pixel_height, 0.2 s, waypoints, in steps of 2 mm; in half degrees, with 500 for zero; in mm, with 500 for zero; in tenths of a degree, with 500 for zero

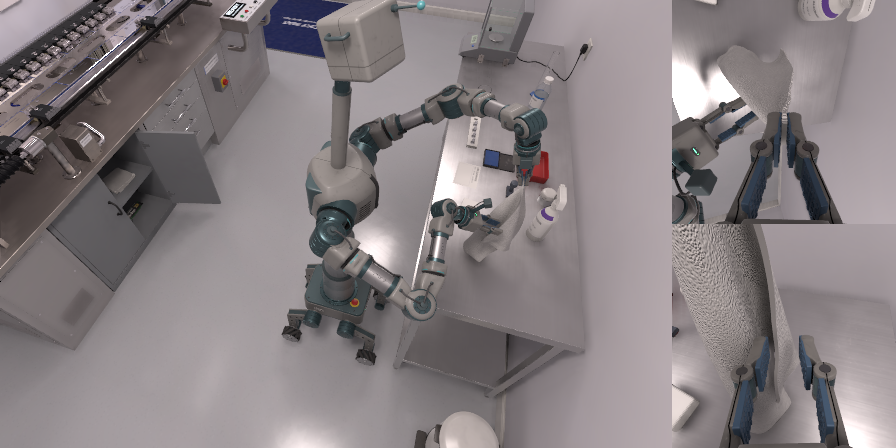R 550 1077 764, 91 42 -1, -1 0 -100, 28. L 593 904 822, 28 96 -9, 91 -29 -29, 4. Base. Camera 2213, 0 81 58, 100 0 0

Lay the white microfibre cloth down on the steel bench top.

R494229559500500500500 L523179655500500500502 B500500500
